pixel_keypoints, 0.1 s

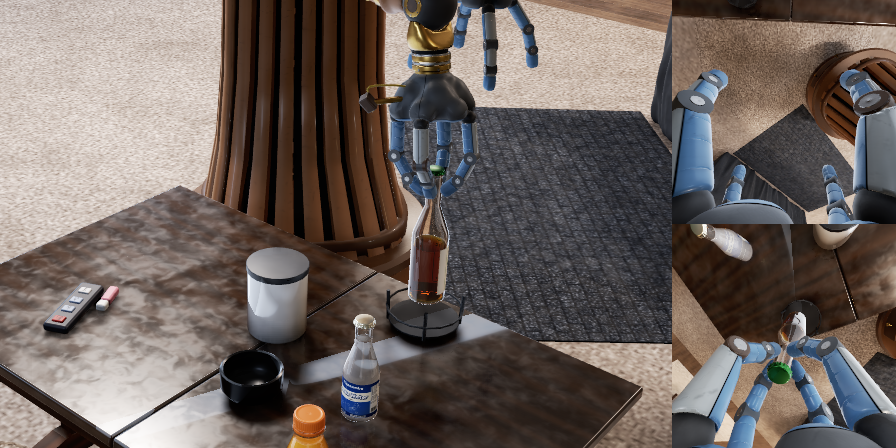R 154 -60 1688, 5 96 27, 38 -27 89, 20, tips 0 -20 177, 20 -1 177, 0 19 177, -20 -1 177. L 249 -297 1943, -4 88 47, -99 3 -14, 195, tips 0 110 179, 110 0 179, 0 -110 179, -110 0 179. Camera 996, 4 -88 -47

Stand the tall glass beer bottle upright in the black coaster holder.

R595347505594461510598455502t500512493i485497492m501488494r513497493
